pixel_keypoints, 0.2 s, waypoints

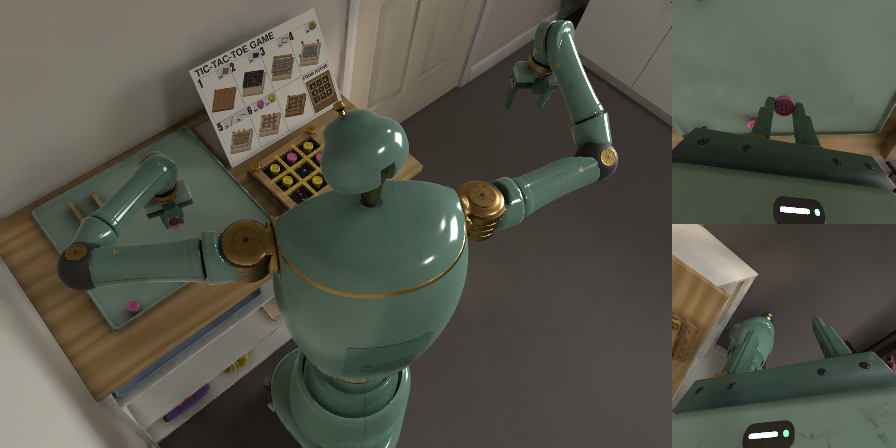R 479 -308 1508, -5 52 85, 100 -2 8, 75. L -411 -8 1502, -5 53 84, 90 -34 27, 27. Base. Camera 1386, 5 -53 -85

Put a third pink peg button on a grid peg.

R702266500668318500704318500 L347434513362471512347478513 B500500500
